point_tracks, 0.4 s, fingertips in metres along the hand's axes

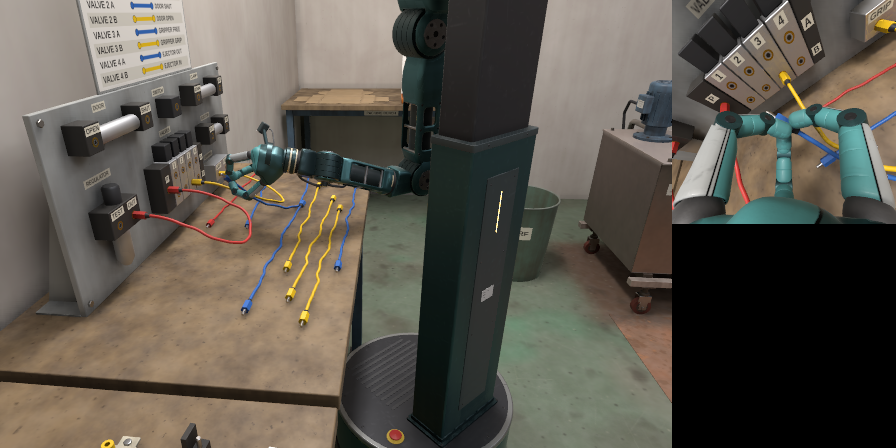R -259 -107 1115, -89 29 36, 46 59 67, 4, tips 0 0 130, 13 8 138, -14 8 138. Base. Camera 1290, -2 -91 -42
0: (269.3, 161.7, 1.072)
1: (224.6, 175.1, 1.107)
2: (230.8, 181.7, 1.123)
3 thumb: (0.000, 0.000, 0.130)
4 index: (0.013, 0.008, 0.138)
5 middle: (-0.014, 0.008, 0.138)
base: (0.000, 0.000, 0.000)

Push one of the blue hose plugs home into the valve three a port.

0: (277.0, 167.6, 1.094)
1: (229.1, 183.2, 1.100)
2: (233.1, 188.4, 1.115)
3 thumb: (0.000, -0.001, 0.132)
4 index: (0.002, 0.001, 0.129)
5 middle: (-0.003, 0.001, 0.129)
